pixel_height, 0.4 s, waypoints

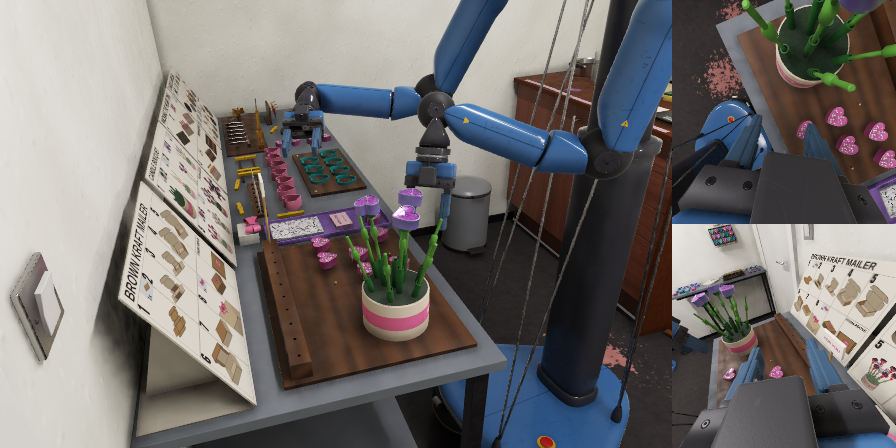R -109 400 1101, -8 29 -95, -100 0 8, 57. L 154 504 910, -12 93 -34, -94 0 34, 57. Base. Camera 660, -3 48 88, 100 6 0

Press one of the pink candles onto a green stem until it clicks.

R299148260 L402230109484452500500 B500500500
